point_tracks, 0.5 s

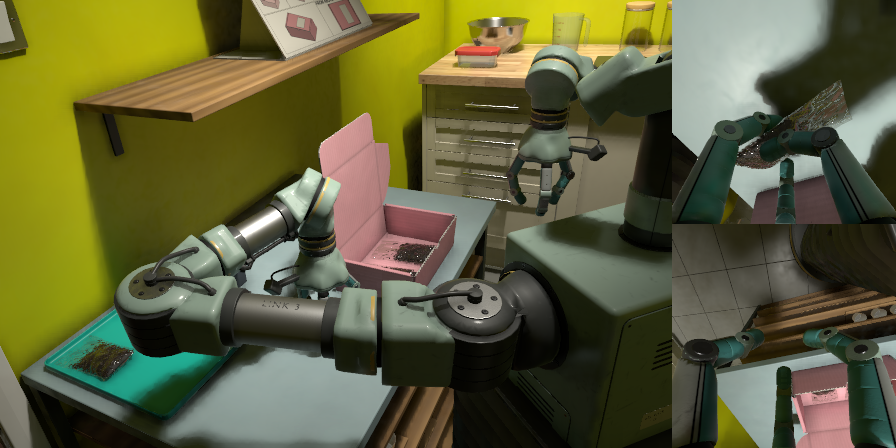R 383 -43 1000, 8 88 47, -95 21 -24, 47, tips 0 -32 146, 27 16 146, -27 16 146. L -19 172 915, 7 89 45, -92 -12 38, 40, tips 0 -16 119, 8 -3 142, -53 -26 147. Base. Camera 1413, -8 -88 -48
0: (544.7, 139.9, 0.943)
1: (552.7, 196.7, 1.008)
2: (522.5, 203.9, 0.992)
3: (0.000, -0.032, 0.146)
4: (0.027, 0.016, 0.146)
5: (-0.027, 0.016, 0.146)
10: (318.3, 262.9, 0.860)
11: (308.4, 318.9, 0.926)
12: (340.0, 325.6, 0.903)
13: (0.000, -0.016, 0.119)
14: (0.008, -0.003, 0.142)
15: (-0.053, -0.026, 0.147)
base: (0.000, 0.000, 0.000)

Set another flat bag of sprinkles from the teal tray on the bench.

0: (544.8, 139.9, 0.942)
1: (552.7, 196.7, 1.007)
2: (522.6, 203.9, 0.991)
5: (-0.028, 0.016, 0.146)
10: (318.9, 254.8, 0.852)
11: (314.0, 312.1, 0.916)
12: (336.5, 317.3, 0.899)
14: (0.000, 0.001, 0.137)
15: (-0.050, -0.025, 0.148)
